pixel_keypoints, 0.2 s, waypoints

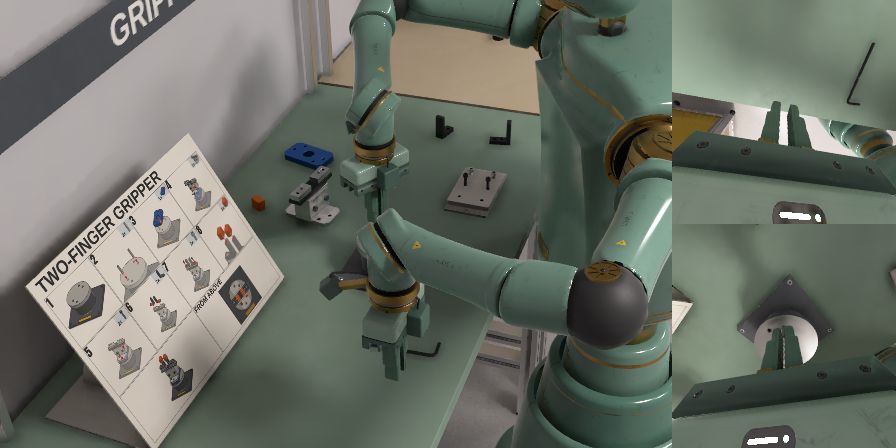R 69 -15 1707, 5 81 59, 80 -38 46, 5. L 82 196 1378, 6 82 58, 41 -54 73, 12. Base. Camera 1923, -6 -81 -58

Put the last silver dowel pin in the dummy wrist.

R537404504535495504544488503 B500500501
